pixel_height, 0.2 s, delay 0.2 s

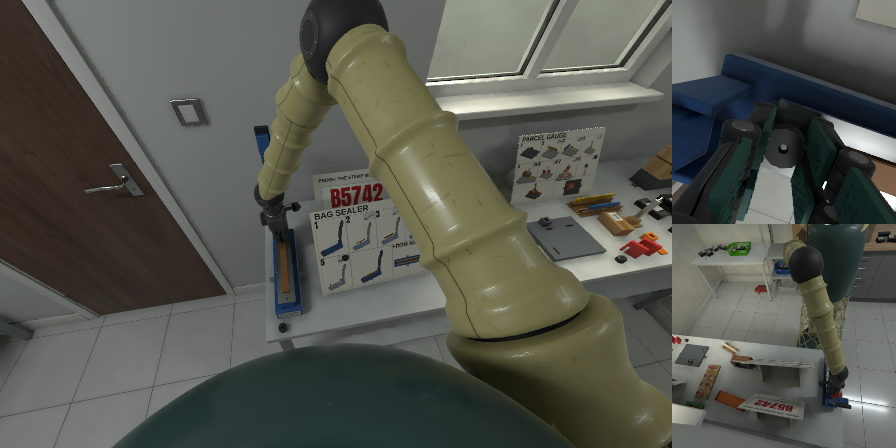R -198 740 590, -2 99 13, 20 13 -97, 24. Base. Head -8 49. Camera 846, 0 76 65, 100 0 0

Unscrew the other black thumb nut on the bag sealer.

R280234106502407488494 B500500500 E499499
